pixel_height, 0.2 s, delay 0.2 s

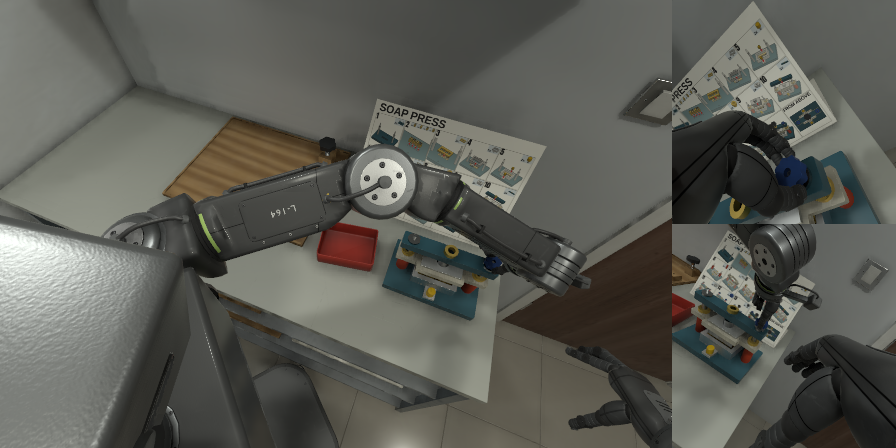R 376 503 51, -21 96 19, 31 -12 94, 81, tips 13 -10 103, 18 89 104, 3 90 105, -11 90 102, -24 88 86. L 360 581 296, 0 100 0, -15 0 -99, 26, tips 13 -20 104, 20 -58 105, 5 -58 105, -8 -34 52, -17 -33 48. Base. Camera 753, 3 83 55, 100 -4 0

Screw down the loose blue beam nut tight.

R575386250t500500500 L493261173499571500485t501476492i499512497m499514494r500500497l500500497 B500500500
